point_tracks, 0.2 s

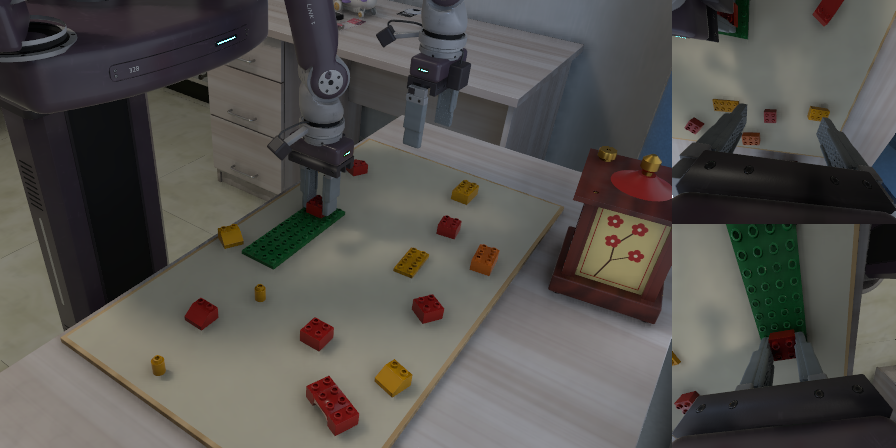R -28 -37 1012, -4 82 57, -83 -35 44, 31. L 149 -155 968, -5 82 57, 58 -44 69, 94. Base. Camera 583, 5 -82 -57
0: (320.6, 136.3, 0.943)
1: (331.0, 206.2, 1.000)
2: (306.3, 196.1, 1.023)
10: (439.2, 52.9, 0.900)
11: (444.1, 115.3, 1.007)
12: (410.1, 138.5, 0.929)
base: (0.000, 0.000, 0.000)

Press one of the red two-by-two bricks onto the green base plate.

0: (320.0, 137.9, 0.947)
1: (327.2, 206.5, 1.006)
2: (307.6, 198.2, 1.024)
10: (439.2, 52.9, 0.900)
11: (444.1, 115.3, 1.007)
12: (410.1, 138.6, 0.929)
